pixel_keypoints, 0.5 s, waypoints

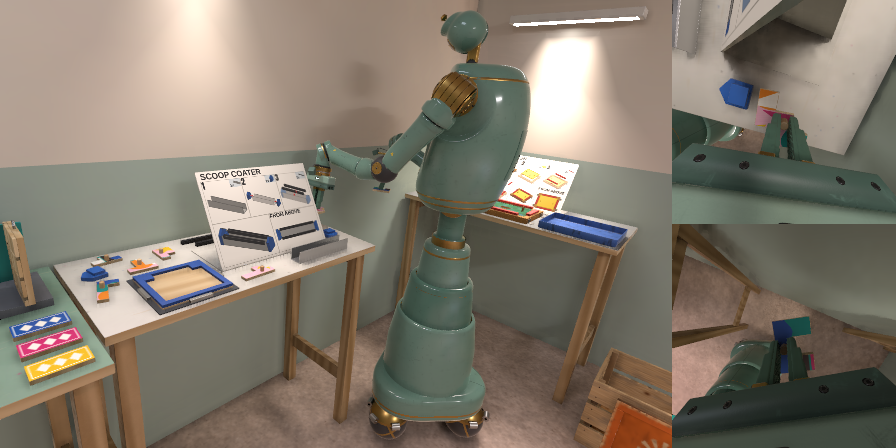R 209 -172 1786, -33 88 34, 16 -31 94, 11. L -78 -73 1526, -19 97 18, -77 -26 58, 11. Base. Camera 516, 8 -95 -32

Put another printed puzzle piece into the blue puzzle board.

R555390492545428495545428488 L486408489478452487482454491 B500500500
